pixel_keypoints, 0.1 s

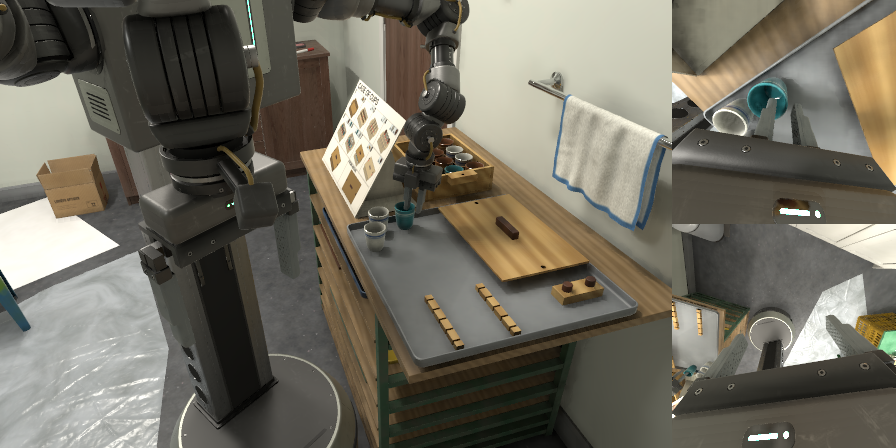R -89 65 450, 7 85 53, -70 42 -58, 110. L 200 -46 1264, -2 82 58, 86 31 -41, 22. Base. Camera 718, -7 -85 -53

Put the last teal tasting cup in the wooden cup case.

R378430500 L581413503583478502568471502 B500500500
